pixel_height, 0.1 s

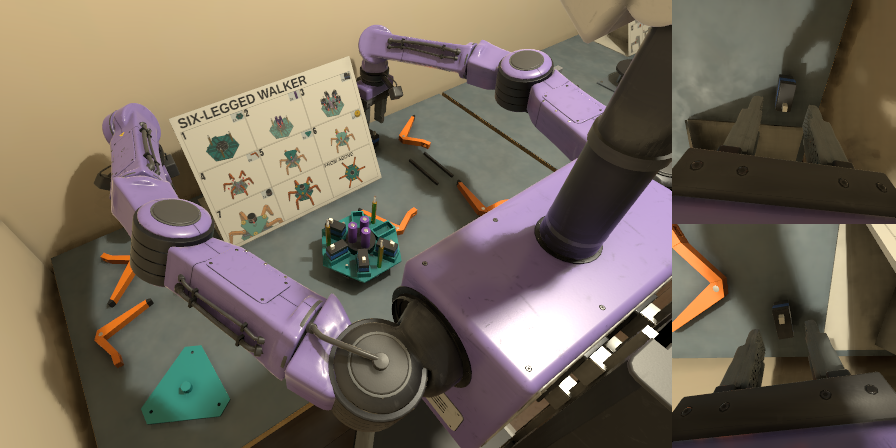R 82 673 918, 0 100 0, -74 0 -68, 46. L -382 665 626, -4 100 7, -51 -8 85, 46. Base. Camera 745, -1 77 64, 100 2 0

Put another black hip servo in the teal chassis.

R370132036 L167202080 B500500500
